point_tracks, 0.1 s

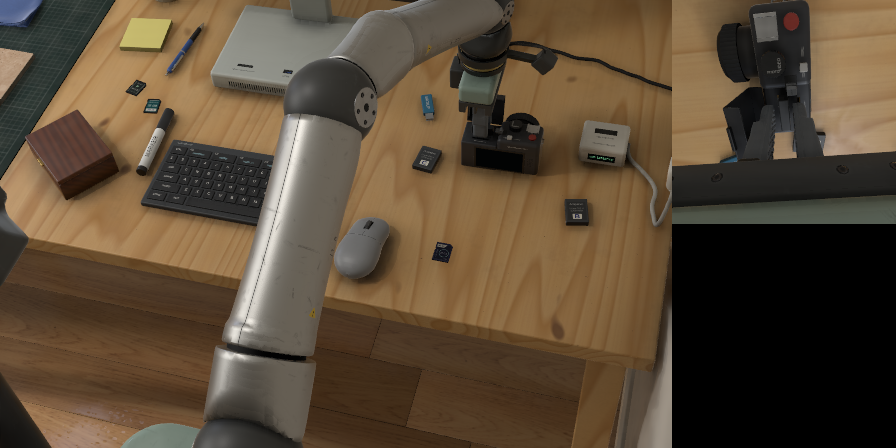R 217 -149 1536, 10 62 78, -29 76 -58, 16. Camera 1934, -10 -62 -78
0: (482.4, 61.5, 1.443)
1: (484.1, 113.3, 1.546)
2: (479.0, 130.7, 1.525)

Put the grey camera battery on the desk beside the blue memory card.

0: (482.4, 63.7, 1.446)
1: (484.0, 115.2, 1.550)
2: (479.0, 132.6, 1.529)
